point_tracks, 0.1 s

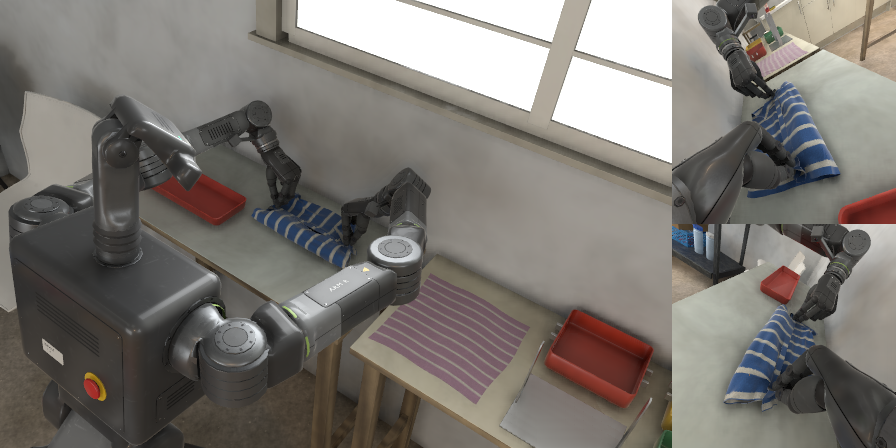R 34 38 1445, -19 82 55, -75 -48 46, 0, tips 14 43 124, 23 49 125, 5 43 123, -10 43 56, -22 42 51. L -145 -55 1536, -13 85 51, -85 -36 37, 0, tips 14 -40 125, 22 -49 125, 7 -45 125, -10 -43 56, -22 -42 51. Base. Camera 1757, 7 -77 -64
0: (359.8, 196.8, 1.379)
1: (352.4, 241.1, 1.440)
2: (346.0, 236.9, 1.450)
3: (0.014, 0.043, 0.124)
4: (0.023, 0.049, 0.125)
5: (0.005, 0.043, 0.123)
6: (-0.010, 0.043, 0.056)
7: (-0.022, 0.042, 0.051)
10: (282.1, 158.7, 1.475)
11: (274.7, 200.1, 1.540)
12: (281.1, 202.8, 1.533)
13: (0.014, -0.040, 0.125)
14: (0.022, -0.049, 0.125)
15: (0.007, -0.045, 0.125)
16: (-0.010, -0.043, 0.056)
17: (-0.022, -0.042, 0.051)
base: (0.000, 0.000, 0.000)

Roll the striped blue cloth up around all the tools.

0: (359.7, 196.8, 1.380)
1: (352.4, 241.1, 1.441)
2: (346.0, 236.9, 1.450)
3: (0.018, 0.063, 0.115)
4: (0.020, 0.039, 0.121)
5: (0.005, 0.038, 0.120)
7: (-0.021, 0.042, 0.051)
10: (282.0, 158.7, 1.476)
11: (274.6, 200.0, 1.540)
12: (281.1, 202.8, 1.533)
13: (0.017, -0.064, 0.116)
14: (0.020, -0.037, 0.120)
15: (0.005, -0.037, 0.120)
16: (-0.011, -0.043, 0.056)
17: (-0.021, -0.041, 0.051)
